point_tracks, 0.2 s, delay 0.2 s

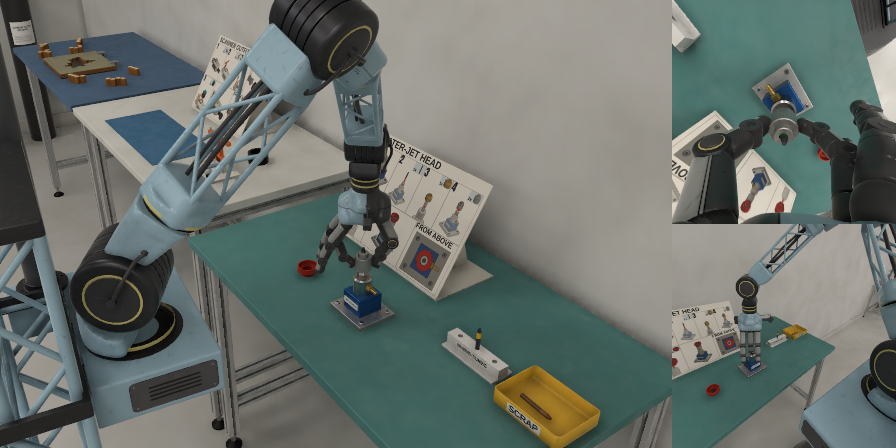R 60 77 1496, 0 88 48, -100 -1 2, 30, tips 0 -28 175, 30 95 177, 0 25 177, -30 94 177. Camera 1734, 0 -88 -48
0: (363.4, 210.0, 1.438)
1: (373.4, 258.0, 1.496)
2: (351.0, 257.6, 1.497)
3: (0.000, -0.028, 0.175)
4: (0.030, 0.095, 0.177)
5: (0.000, 0.025, 0.177)
6: (-0.030, 0.094, 0.177)

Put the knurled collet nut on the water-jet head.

0: (363.4, 210.5, 1.439)
1: (368.6, 260.9, 1.487)
2: (355.8, 255.6, 1.506)
3: (0.000, -0.003, 0.165)
4: (0.030, 0.095, 0.176)
5: (0.000, -0.014, 0.158)
